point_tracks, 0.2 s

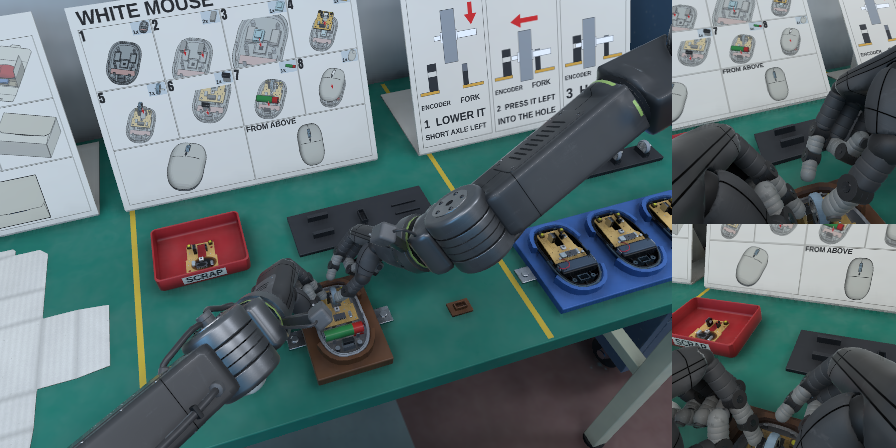R 1 75 665, -55 74 38, -27 -59 76, 16, tips 13 19 104, 13 59 105, 5 36 62, -8 34 54, -18 32 50. L -23 92 672, 54 31 78, 31 79 -53, 0, tips 18 -37 68, 16 -39 104, 5 -37 63, -9 -34 56, -19 -33 50. Camera 596, -3 -67 -74
0: (392.2, 210.8, 0.620)
1: (339.9, 292.0, 0.651)
2: (332.2, 273.0, 0.679)
3: (0.013, 0.019, 0.104)
4: (0.013, 0.059, 0.105)
5: (0.005, 0.036, 0.062)
6: (-0.008, 0.034, 0.054)
7: (-0.018, 0.032, 0.050)
10: (255.7, 272.2, 0.579)
11: (319.7, 301.5, 0.667)
12: (315.0, 288.1, 0.678)
13: (0.018, -0.037, 0.068)
14: (0.016, -0.039, 0.104)
15: (0.005, -0.037, 0.063)
16: (-0.009, -0.034, 0.056)
17: (-0.019, -0.033, 0.050)

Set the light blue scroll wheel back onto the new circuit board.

0: (411.0, 215.1, 0.618)
1: (350.9, 290.2, 0.654)
2: (342.3, 269.2, 0.678)
3: (0.013, 0.020, 0.104)
4: (0.013, 0.058, 0.105)
5: (0.005, 0.036, 0.063)
6: (-0.008, 0.034, 0.055)
7: (-0.018, 0.033, 0.050)
10: (259.2, 273.7, 0.580)
11: (322.8, 303.2, 0.668)
12: (318.2, 289.7, 0.679)
13: (0.019, -0.037, 0.067)
14: (0.017, -0.031, 0.100)
15: (0.005, -0.036, 0.063)
